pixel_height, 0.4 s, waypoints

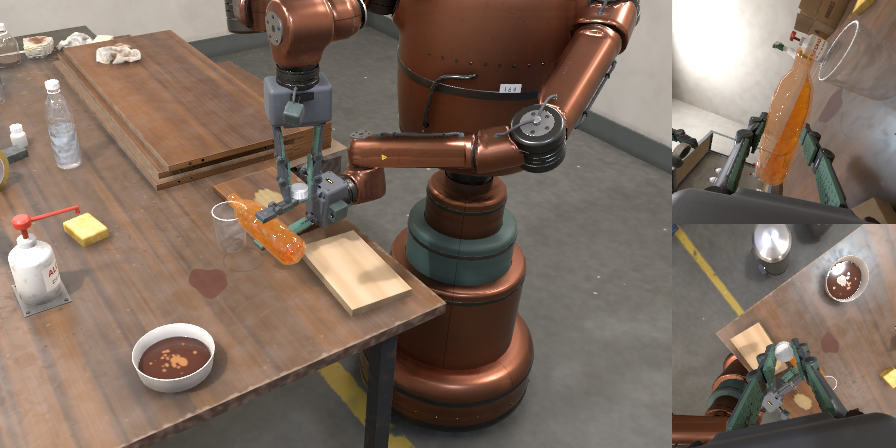R -50 588 984, 0 100 0, -97 0 -24, 28. L -118 755 1111, -73 0 -68, -10 99 11, 55. Camera 857, 1 56 83, 100 -2 0

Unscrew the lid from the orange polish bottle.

R298186269500500500491 L266226105496500497491
